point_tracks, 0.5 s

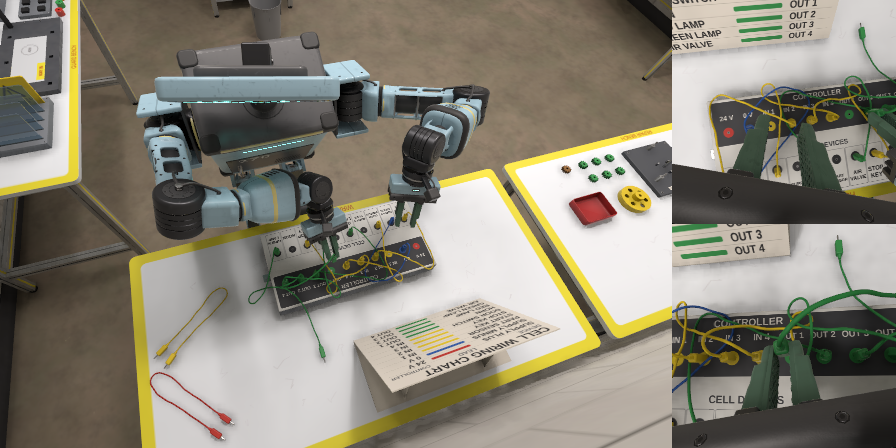R -10 84 974, 21 84 51, -88 39 -28, 12. L 175 -7 892, -8 80 60, -100 -6 -4, 28. Base. Camera 1056, 7 -46 -88
0: (321.3, 216.7, 0.913)
1: (336.4, 251.2, 0.978)
2: (326.2, 256.0, 0.969)
10: (414.4, 178.9, 0.820)
11: (395.0, 219.8, 0.891)
12: (413.7, 221.0, 0.893)
base: (0.000, 0.000, 0.000)

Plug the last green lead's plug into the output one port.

0: (325.2, 217.6, 0.929)
1: (335.4, 253.9, 0.989)
2: (328.7, 256.1, 0.984)
10: (414.5, 178.9, 0.820)
11: (395.0, 219.8, 0.891)
12: (413.8, 221.0, 0.893)
